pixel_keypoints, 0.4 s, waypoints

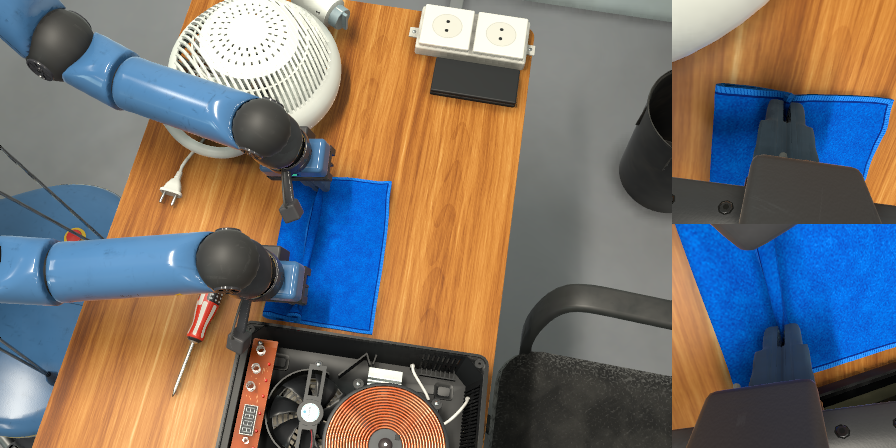R -57 101 1155, 32 26 91, 94 4 -34, 3. L -24 -67 1234, 32 25 91, 94 4 -34, 3. Camera 1108, -1 -43 -90

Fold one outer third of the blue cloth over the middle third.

R421579507448602505459604507 L450396505485434506474434504
